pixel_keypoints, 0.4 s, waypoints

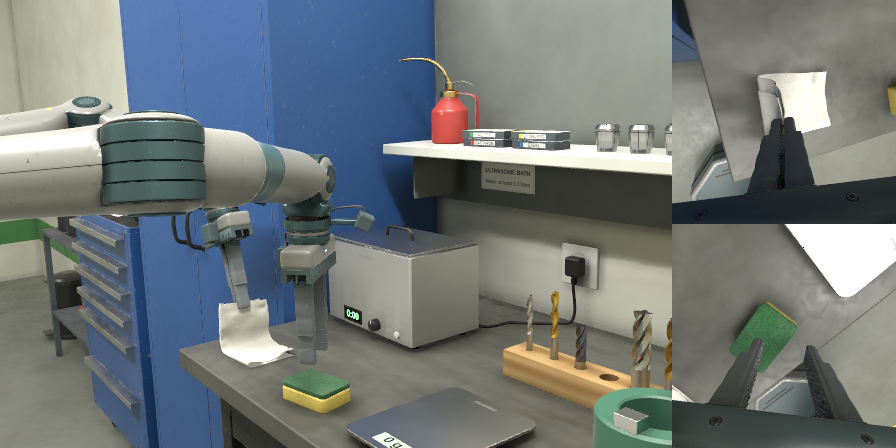R -34 189 1067, 4 98 18, -26 18 -95, 49. L -181 150 1352, 22 97 -9, 53 -19 -83, 3. Camera 474, -4 -98 -18

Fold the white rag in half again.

R473570499 L414552448423648467418646464
